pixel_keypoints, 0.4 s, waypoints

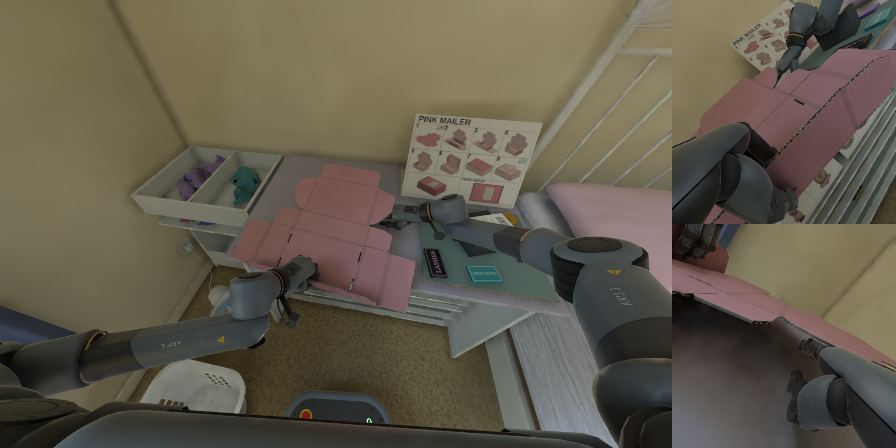R 186 21 798, -29 55 79, -88 -47 1, 49, tips 28 82 93, 33 142 96, 6 153 101, -22 144 97. L -72 164 628, 11 53 84, -53 74 -40, 0, tips 17 -38 123, 24 -53 124, 6 -51 124, -12 -46 118. Base. Head 3 48. Camera 1362, 0 -67 -74

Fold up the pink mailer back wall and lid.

R569477500560515500541499500t501500499i500500501m500500500r500500500 L464560500472589498476580498t502468484i498527484m500502499r500503498 B500500500 E501500
